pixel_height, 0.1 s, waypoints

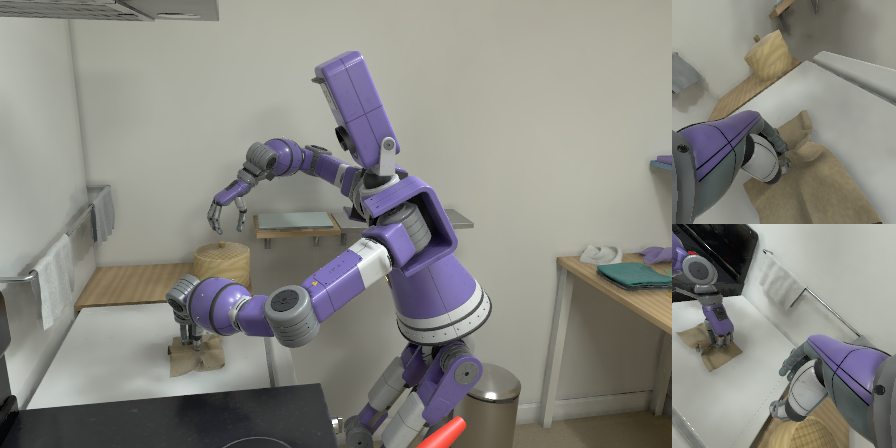R -292 474 1496, 0 100 0, -90 0 -44, 39, tips 15 20 124, 21 74 126, 4 74 125, -13 75 122. L -336 710 1241, -1 100 1, 25 1 -97, 0, tips 17 -47 120, 21 -60 124, 4 -61 124, -13 -59 122. Base. Camera 724, 1 29 96, 100 -2 0

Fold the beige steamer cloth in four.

R228227250500500500501t500500500i500500500m500500500r500500500 L196350008500498499500t501488494i499512496m500505498r500502500 B500500500
